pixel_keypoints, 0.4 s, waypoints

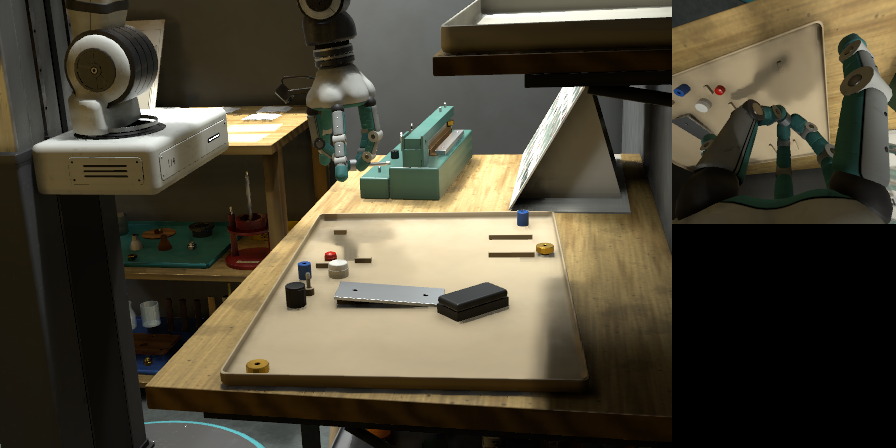R 24 -94 1430, 17 96 24, 97 -20 12, 9, tips 0 -10 145, 89 -29 145, 8 11 146, -9 11 146, -100 -33 140. Base. Camera 438, -6 -96 -29

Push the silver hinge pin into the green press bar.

R512250591520357591532354587t500517488i500500500m484486487r516486486l500500500
